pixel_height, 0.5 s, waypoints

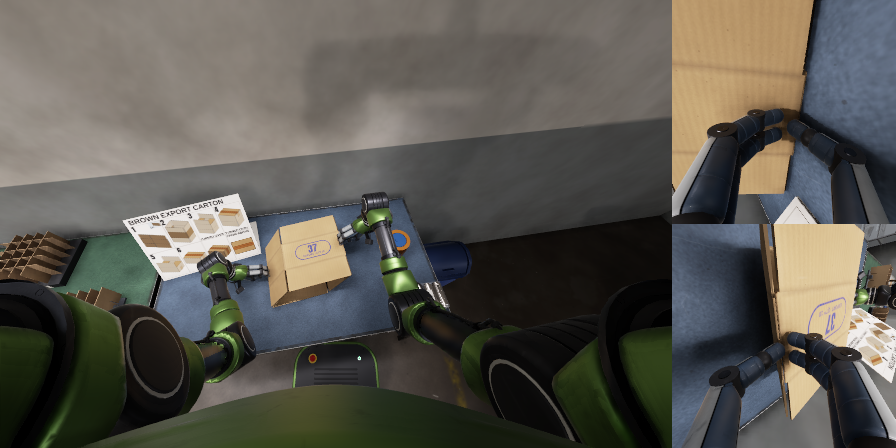R 30 797 433, -66 73 -17, -70 -68 -19, 2, tips 0 -8 144, 12 12 146, -12 12 147. L -304 933 344, 77 61 21, -59 80 -16, 4, tips 0 12 143, 12 -9 144, -12 -9 144. Base. Head 0 57. Camera 961, 0 84 54, 100 0 0

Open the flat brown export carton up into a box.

R315244186499500500504t500496501i500500500m500500500 L260274032503500490496t500493498i500506498m500506499 B500500500 E501500
